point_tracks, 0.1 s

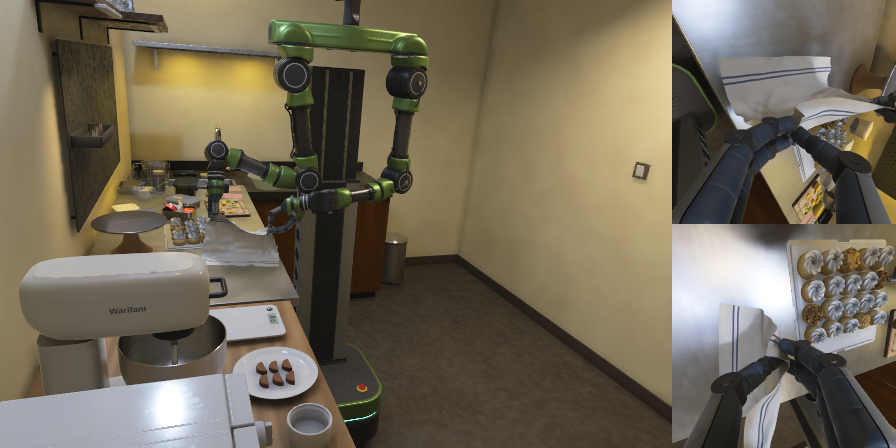R -451 -35 1728, -21 79 58, -26 -61 75, 0, tips 0 -7 145, 12 2 147, -12 1 147. L -231 20 1750, -68 68 26, -73 -66 -18, 0, tips 0 15 144, 12 3 145, -12 3 145. Camera 1606, 7 -95 -31
0: (214.6, 186.3, 1.659)
1: (212.8, 215.2, 1.720)
2: (212.5, 211.9, 1.735)
3: (0.000, -0.007, 0.145)
4: (0.012, 0.002, 0.147)
5: (-0.012, 0.001, 0.147)
10: (294.2, 206.1, 1.719)
11: (271.0, 226.6, 1.748)
12: (275.0, 230.1, 1.752)
13: (0.000, 0.015, 0.144)
14: (0.012, 0.003, 0.145)
15: (-0.012, 0.003, 0.145)

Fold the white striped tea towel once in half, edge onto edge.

0: (208.5, 194.2, 1.672)
1: (209.3, 222.5, 1.737)
2: (208.9, 219.2, 1.751)
3: (0.000, 0.013, 0.135)
4: (0.012, -0.015, 0.139)
5: (-0.012, -0.015, 0.139)
10: (290.3, 208.5, 1.726)
11: (268.1, 228.4, 1.764)
12: (272.3, 231.8, 1.768)
13: (0.000, 0.000, 0.137)
14: (0.012, 0.014, 0.138)
15: (-0.012, 0.015, 0.139)
